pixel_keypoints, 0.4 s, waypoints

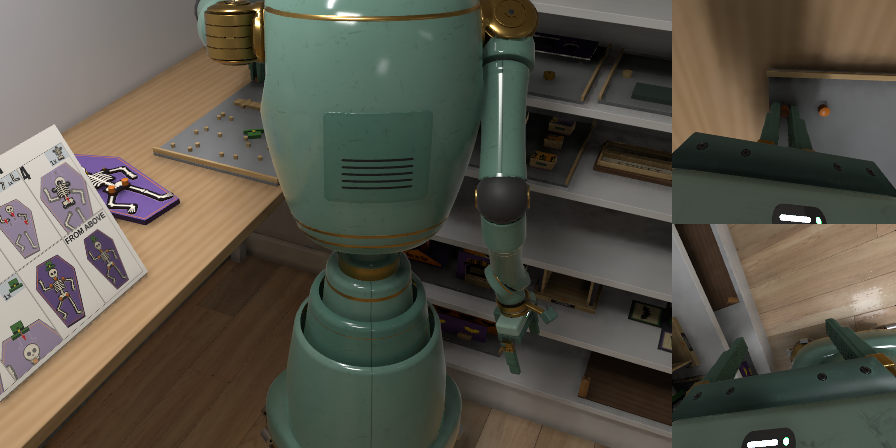R 407 268 1703, 30 79 54, -49 61 -62, 110. L -206 -389 2074, 1 83 56, 80 33 -50, 12. Base. Camera 1648, 0 -83 -56

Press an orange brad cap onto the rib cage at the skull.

R677623499696653499676716500 L418206496424273498418270495 B500500500
